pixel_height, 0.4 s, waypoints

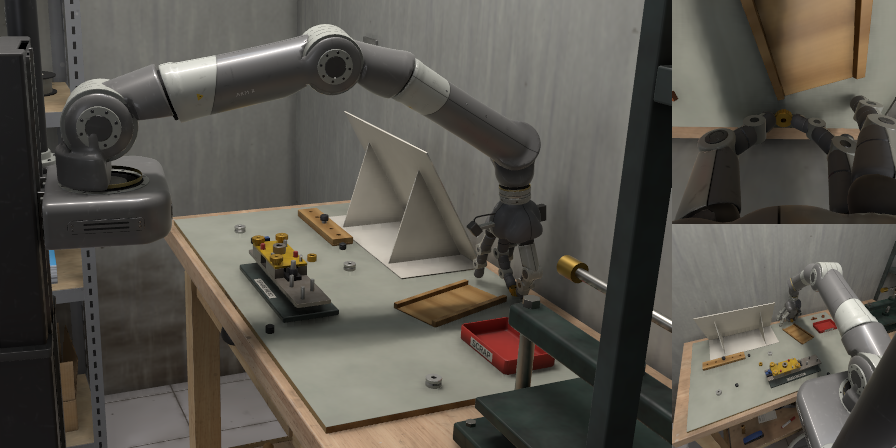R 370 663 1637, 11 99 5, -35 -1 94, 19, tips 0 -23 175, 30 95 176, 0 20 176, -30 96 176. Base. Camera 707, 1 32 95, 100 -3 0

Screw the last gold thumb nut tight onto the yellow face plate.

R504264087500504500486t500507498i500500500m500490497r500499500 B500500500
